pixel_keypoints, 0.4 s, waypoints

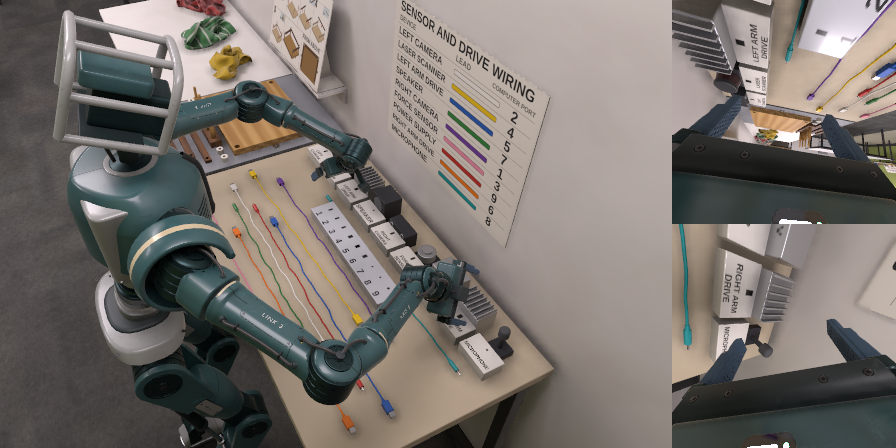R 300 166 1293, 64 24 73, 27 -96 9, 110. L -7 -152 1628, -30 13 95, -89 31 -32, 110. Base. Camera 1167, 0 -72 -70

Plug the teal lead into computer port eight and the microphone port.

R597587535599665509631603531 L509406500 B500500500
